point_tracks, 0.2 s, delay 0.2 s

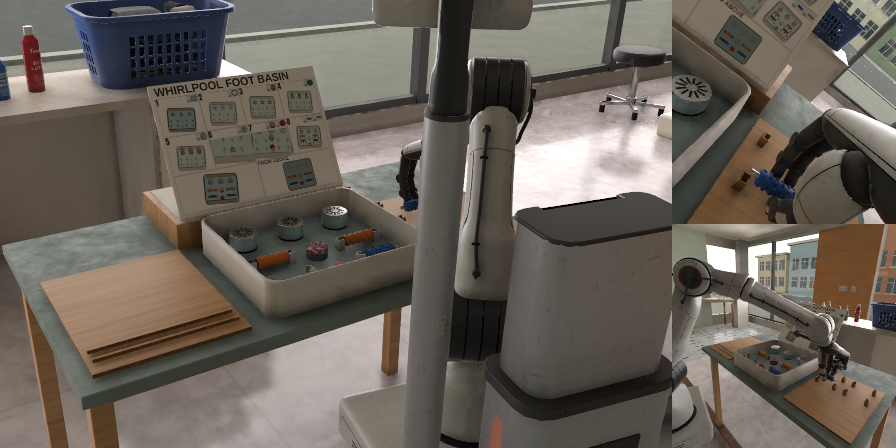R 192 -54 1790, -4 89 45, -53 -40 75, 21, tips 21 45 176, 33 88 177, 9 88 177, -14 58 84, -30 58 76. Base. Camera 754, 2 -91 -42
0: (421.8, 152.1, 1.736)
1: (422.6, 203.4, 1.775)
2: (411.9, 196.8, 1.805)
3: (0.021, 0.045, 0.176)
4: (0.033, 0.088, 0.177)
5: (0.009, 0.088, 0.177)
6: (-0.014, 0.058, 0.084)
7: (-0.030, 0.058, 0.076)
base: (0.000, 0.000, 0.000)

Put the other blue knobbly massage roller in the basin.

0: (421.9, 150.5, 1.734)
1: (420.8, 200.7, 1.778)
2: (413.9, 196.5, 1.798)
3: (0.022, 0.056, 0.173)
4: (0.033, 0.083, 0.176)
5: (0.009, 0.082, 0.175)
6: (-0.015, 0.059, 0.080)
7: (-0.030, 0.059, 0.072)
